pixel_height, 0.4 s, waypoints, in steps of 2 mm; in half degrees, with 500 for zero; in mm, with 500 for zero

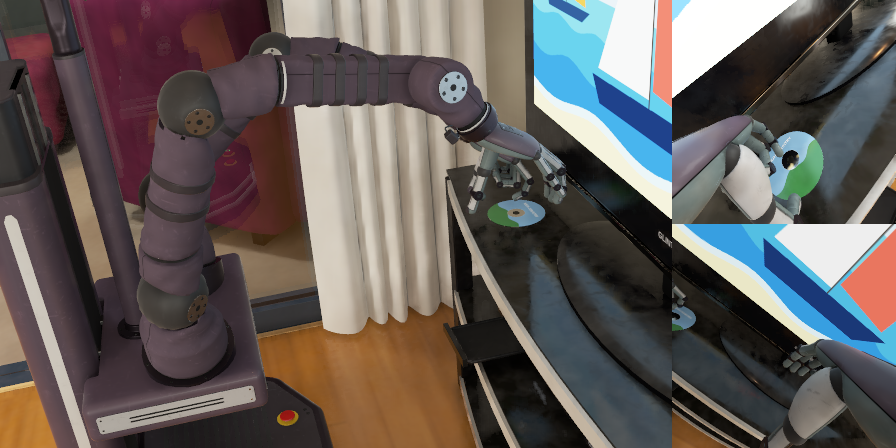R 207 673 1273, 0 100 0, 98 0 19, 114, tips 15 -24 137, 21 109 141, 4 109 141, -13 110 136, -28 111 118. L 245 873 1656, -4 100 -8, -98 -2 21, 33, tips 15 -8 126, 15 -76 127, 7 -35 80, -9 -32 70, -22 -32 63. Camera 1534, -6 47 88, 99 12 0

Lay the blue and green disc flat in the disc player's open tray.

R510199431500500500500 L499213315500500500501t500500500i500500500m500500501r500500500l500500500
